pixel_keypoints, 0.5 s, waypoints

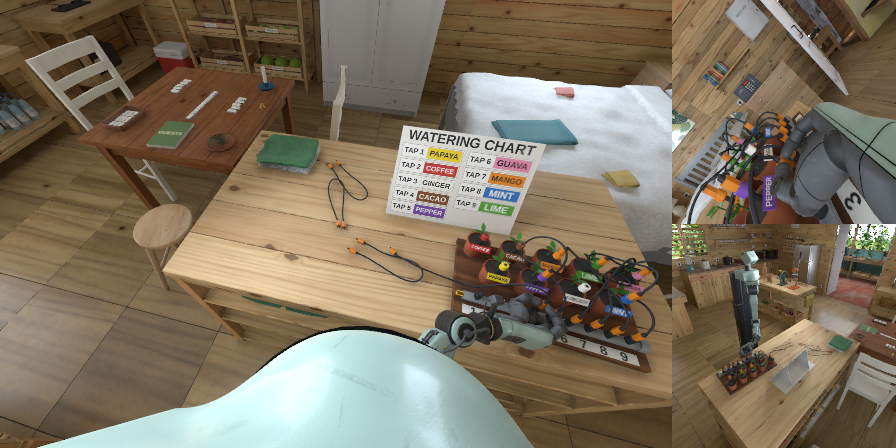R 526 203 681, 72 -46 52, 67 65 -36, 1, tips 23 42 129, 25 68 131, 8 55 76, -13 52 67. Base. Camera 1575, 0 -61 -79

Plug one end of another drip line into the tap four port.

R686666514702615503706620507t501508496i501492495m500500500r500499500 B500500500
